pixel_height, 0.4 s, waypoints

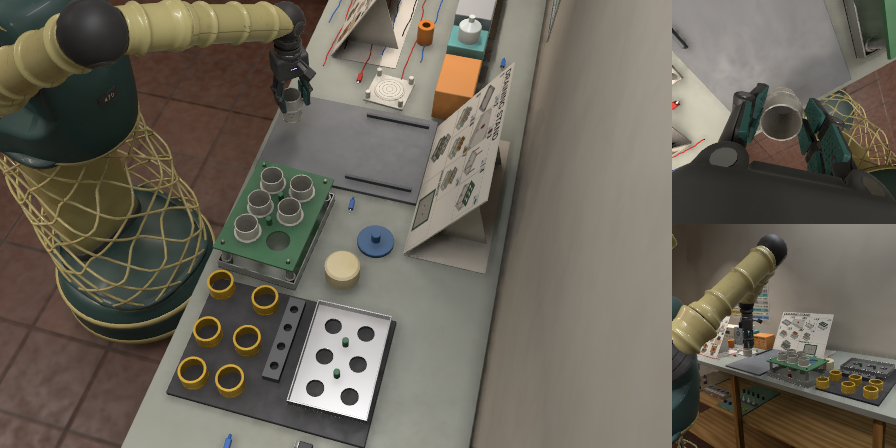R -116 1205 1237, 0 100 1, -91 1 -42, 50. Camera 1354, -1 82 58, 100 1 0

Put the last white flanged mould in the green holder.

R285123204499500501490
